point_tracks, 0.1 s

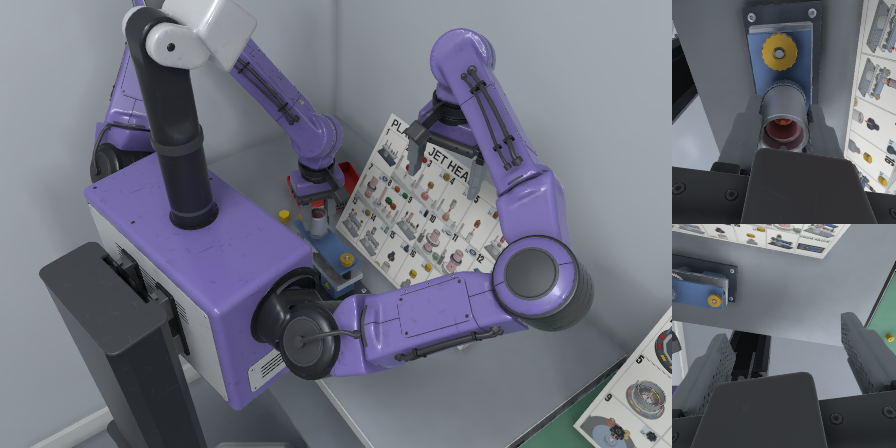R 173 -75 981, 0 72 70, 83 39 -40, 94. L -37 -9 1244, -1 72 70, 94 -24 25, 37. Base. Camera 1014, 0 -72 -70
0: (453.3, 113.5, 0.898)
1: (411.9, 163.8, 1.004)
2: (475.9, 189.6, 0.959)
10: (316.0, 172.8, 1.161)
11: (330.2, 215.3, 1.251)
12: (303.5, 221.9, 1.237)
base: (0.000, 0.000, 0.000)

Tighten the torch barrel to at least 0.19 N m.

0: (453.0, 113.1, 0.898)
1: (411.6, 163.5, 1.005)
2: (475.6, 189.3, 0.959)
10: (315.5, 172.6, 1.161)
11: (328.1, 220.6, 1.240)
12: (305.9, 216.0, 1.250)
